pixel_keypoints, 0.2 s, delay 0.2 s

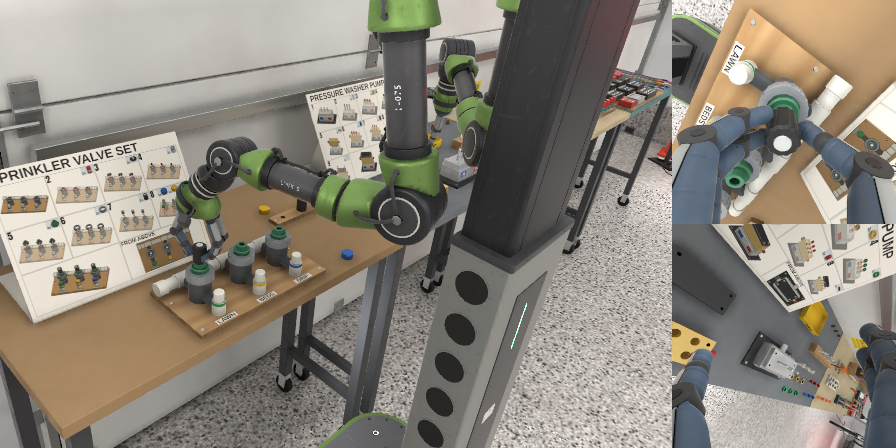R 274 -310 1639, -15 25 96, 0 -97 25, 126, tips 0 -75 146, 12 74 147, -12 74 147. L -280 56 1160, -11 86 50, -97 -21 15, 21, tips 0 20 145, 12 -18 146, -12 -18 146. Camera 792, 11 -86 -50

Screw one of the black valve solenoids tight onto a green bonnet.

R607311500594374500592305500i500500500m500500500 L362462499353536500375544499t500503500i500497500m500497500
